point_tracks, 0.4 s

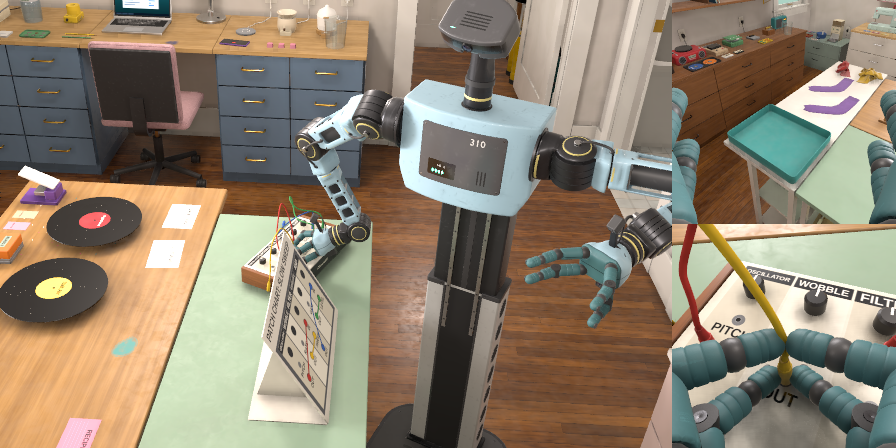R -129 84 2242, -89 34 30, 10 -50 86, 0, tips 19 -7 110, 19 9 109, -19 11 129, -19 -10 128. L 368 108 1219, -82 42 -40, -57 -46 68, 112, tips 19 66 131, 19 -66 131, -19 -66 131, -19 66 131. Base. Camera 1374, 2 -84 -54
0: (327.6, 237.9, 2.206)
1: (291.2, 253.1, 2.233)
2: (292.2, 249.5, 2.250)
3: (0.019, -0.007, 0.110)
4: (0.019, 0.009, 0.109)
5: (-0.019, 0.011, 0.129)
6: (-0.019, -0.010, 0.128)
10: (612.1, 257.4, 1.267)
11: (532.0, 269.1, 1.264)
12: (595.1, 311.6, 1.174)
13: (0.019, 0.066, 0.131)
14: (0.019, -0.066, 0.131)
15: (-0.019, -0.066, 0.131)
16: (-0.019, 0.066, 0.131)
base: (0.000, 0.000, 0.000)

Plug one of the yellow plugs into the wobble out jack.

0: (327.1, 237.1, 2.205)
1: (290.8, 252.3, 2.232)
2: (291.8, 248.7, 2.250)
3: (0.019, -0.003, 0.107)
4: (0.019, 0.002, 0.106)
5: (-0.019, 0.002, 0.126)
6: (-0.019, 0.000, 0.124)
10: (612.0, 257.3, 1.267)
11: (531.9, 268.9, 1.264)
12: (595.0, 311.5, 1.174)
